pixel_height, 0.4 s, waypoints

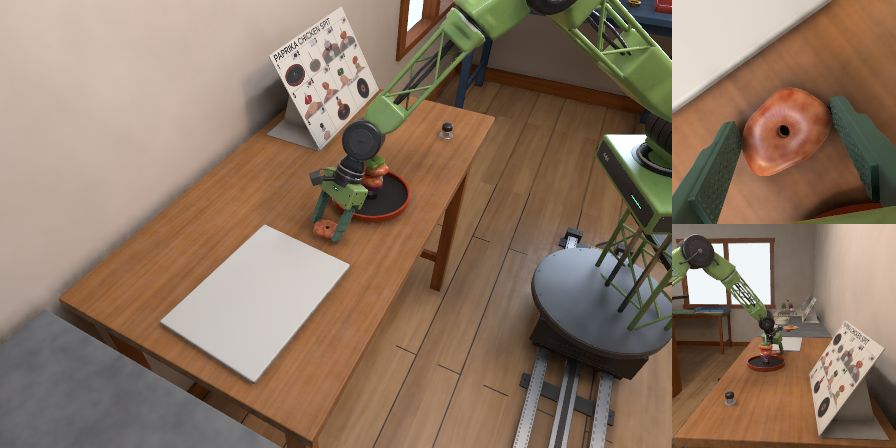R -30 799 820, -37 89 -28, -60 0 80, 72. Base. Camera 815, 0 69 72, 100 1 0

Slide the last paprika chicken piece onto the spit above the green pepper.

R326219041500500500498 B500500500
